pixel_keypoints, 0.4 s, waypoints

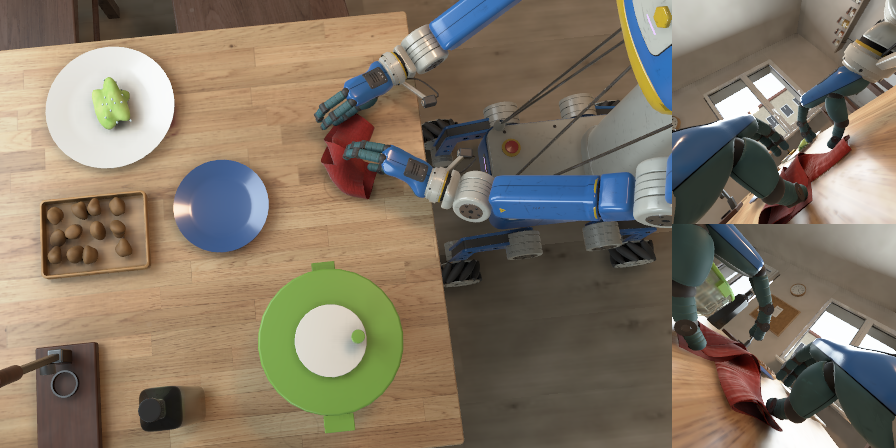R -9 -198 1454, -65 52 55, -55 17 -82, 29, tips 15 26 124, 21 69 125, 4 70 125. L 51 -122 1426, -72 -10 68, 61 36 70, 56, tips 15 -12 125, 21 -82 125, 4 -83 125. Base. Camera 2160, 0 -21 -98

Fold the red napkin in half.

R536284502501341504485343501t500497500i500499500m500500500 L579409501540418503516390500t500506499i500500500m500500500 B500500500
